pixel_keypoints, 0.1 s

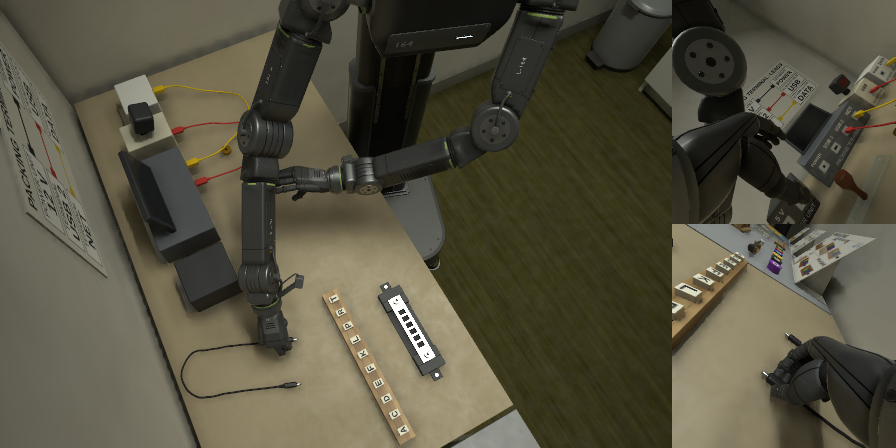R -117 266 1180, 11 41 91, 11 90 -42, 7, tips 13 31 105, 20 50 105, 6 50 105, -9 34 50, -18 33 45. L -124 -80 1198, -73 43 53, 68 39 62, 68, tips 13 1 105, 18 -79 106, 3 -80 105, -10 -80 102, -24 -81 89. Base. Camera 1198, 1 -42 -91

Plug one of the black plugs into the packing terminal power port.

R437652493449663493449675495t503523490i498489496m498488495r500501499l500500500 L483410500457457495435439505t500488500i500511500m500512500r500512500l501507502 B500500500
